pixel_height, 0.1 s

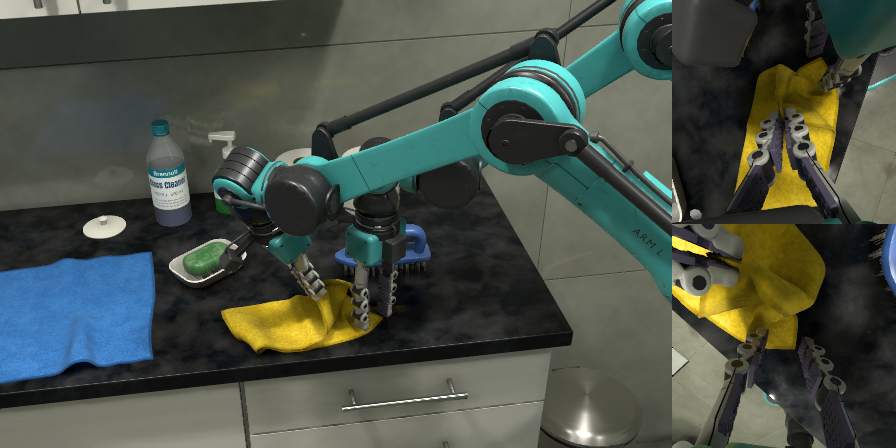R 37 824 1041, -3 100 -2, 71 4 71, 40. L -56 782 1049, 33 91 25, 61 0 -79, 3. Camera 845, -1 54 84, 100 3 0

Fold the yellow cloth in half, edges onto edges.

R369313018500500500474 L312286064500500500501
